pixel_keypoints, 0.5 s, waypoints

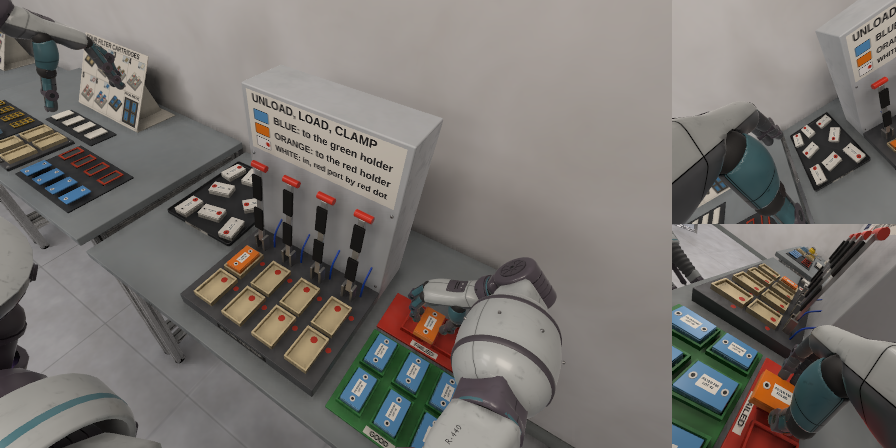R 228 232 833, -7 70 71, -83 -44 35, 45, tips 21 25 153, 30 90 155, 6 91 155. L -536 -283 743, -6 71 71, -54 57 -62, 119, tips 21 14 152, 30 -130 154, 6 -130 154. Base. Camera 795, 6 -71 -70

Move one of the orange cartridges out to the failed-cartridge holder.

R633614535627661534607646528t502517497i500487498m500495499 L222209501217319501280286501
